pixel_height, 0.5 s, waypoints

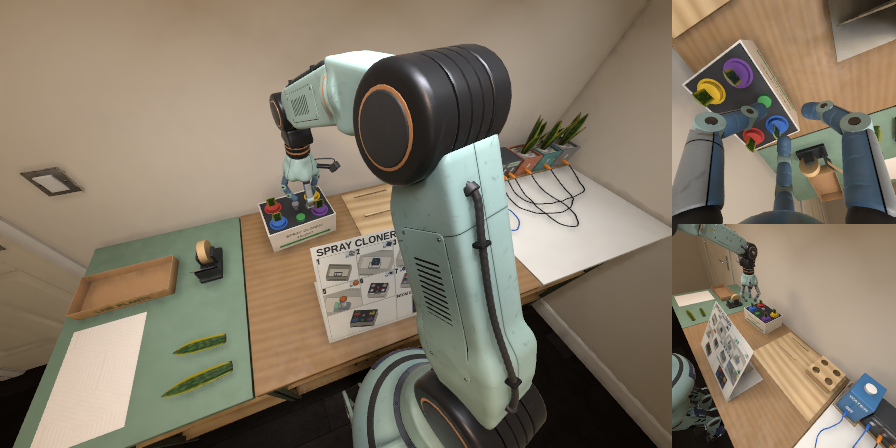R -92 461 488, 0 100 0, -58 0 -82, 44, tips 0 -30 147, 26 15 146, -26 15 147. Base. Head -18 50. Camera 709, 0 77 64, 100 0 0

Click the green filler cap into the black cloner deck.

done
